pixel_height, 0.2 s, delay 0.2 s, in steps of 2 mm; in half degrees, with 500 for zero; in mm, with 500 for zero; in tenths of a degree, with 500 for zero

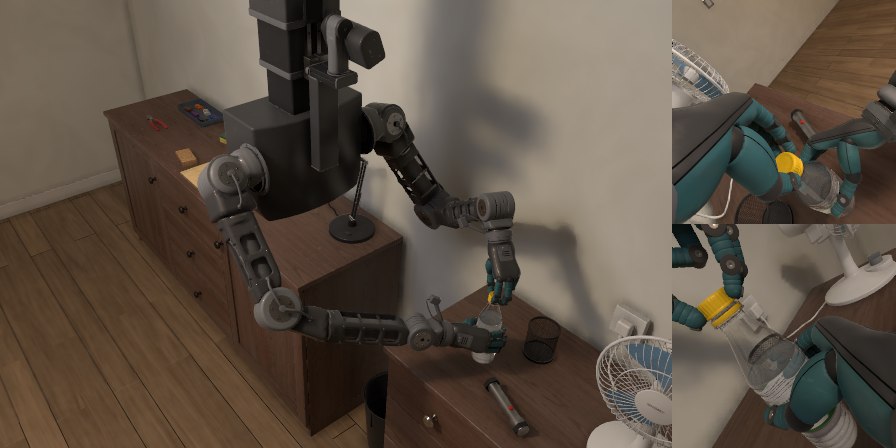R 397 1145 1177, 62 35 71, 75 0 -66, 45, tips 15 17 124, 20 76 125, 4 78 125, -13 82 122. L 389 1029 1165, -1 100 0, -18 0 98, 22, tips 16 -26 124, 24 -62 125, 6 -65 125, -10 -43 55. Base. Camera 2107, 0 57 82, 100 0 0

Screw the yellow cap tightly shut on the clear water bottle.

R490325481500500500485t503543485i500473493m500486496r500493500 L494294539500500500485t501472490i497513495m500514494r500501501
